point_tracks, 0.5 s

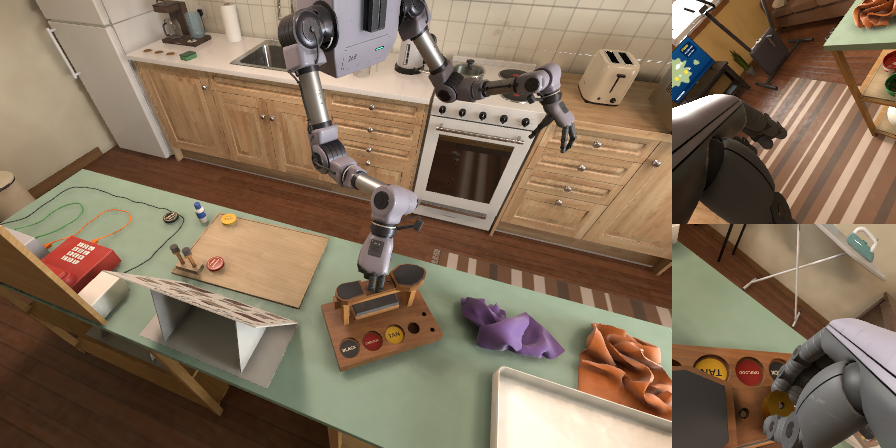R 114 153 858, 2 69 72, -34 69 -64, 18, tips 15 30 124, 22 64 125, 5 63 124, -12 43 55, -28 40 51. L 758 -293 1152, 1 69 72, -66 -53 52, 96, tips 15 12 123, 26 -105 124, 5 -106 125, -16 -106 122, -40 -102 103. Base. Camera 892, -1 -69 -72
0: (381.4, 252.4, 0.772)
1: (379.5, 274.8, 0.871)
2: (375.8, 286.3, 0.846)
3: (0.015, 0.030, 0.124)
4: (0.022, 0.064, 0.125)
5: (0.005, 0.063, 0.124)
6: (-0.012, 0.043, 0.055)
7: (-0.028, 0.040, 0.051)
10: (563.7, 109.3, 1.065)
11: (531.0, 134.8, 1.182)
12: (563.8, 147.7, 1.121)
13: (0.015, 0.012, 0.123)
14: (0.026, -0.105, 0.124)
15: (0.005, -0.106, 0.125)
16: (-0.016, -0.106, 0.122)
17: (-0.040, -0.102, 0.103)
base: (0.000, 0.000, 0.000)

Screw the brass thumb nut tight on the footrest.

0: (382.0, 252.0, 0.771)
1: (381.6, 278.8, 0.861)
2: (373.9, 281.7, 0.855)
3: (0.019, 0.060, 0.111)
4: (0.021, 0.048, 0.119)
5: (0.005, 0.051, 0.119)
6: (-0.012, 0.042, 0.056)
7: (-0.027, 0.040, 0.051)
10: (563.8, 109.3, 1.065)
11: (531.0, 134.8, 1.182)
12: (563.8, 147.8, 1.121)
